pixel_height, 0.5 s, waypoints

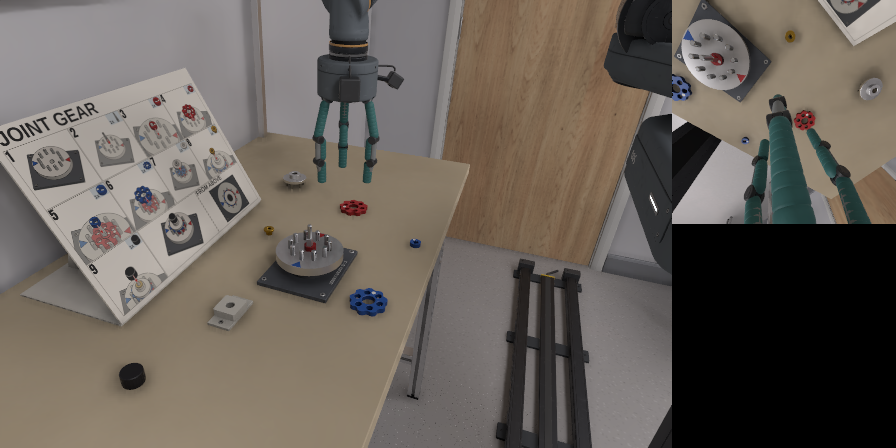R 23 343 798, 0 100 -1, -88 0 47, 78. Base. Camera 464, 1 50 87, 100 -2 0

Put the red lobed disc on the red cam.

R352187053501546499500 B500500500
